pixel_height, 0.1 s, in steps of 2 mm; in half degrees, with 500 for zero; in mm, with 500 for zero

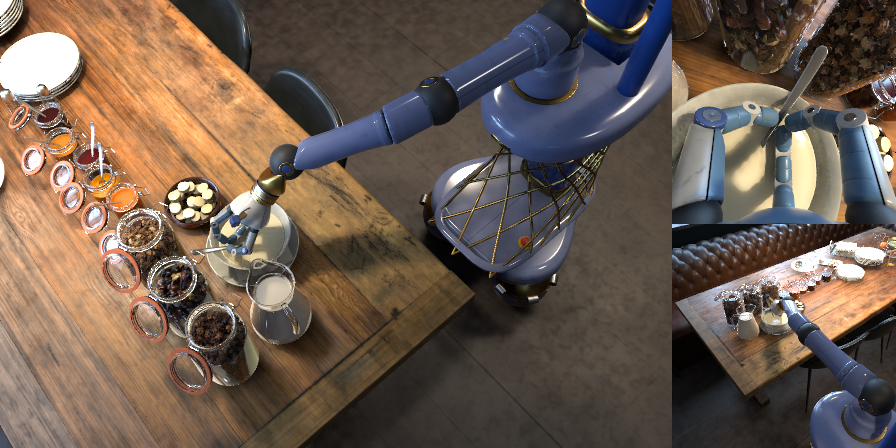R -317 1299 675, -61 68 -40, -51 5 86, 7, tips 0 -15 133, 8 5 130, -9 4 130. Camera 2139, -5 87 48, 100 6 0

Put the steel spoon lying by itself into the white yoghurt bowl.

R225244420500500500512t500496500i506504501m494503501
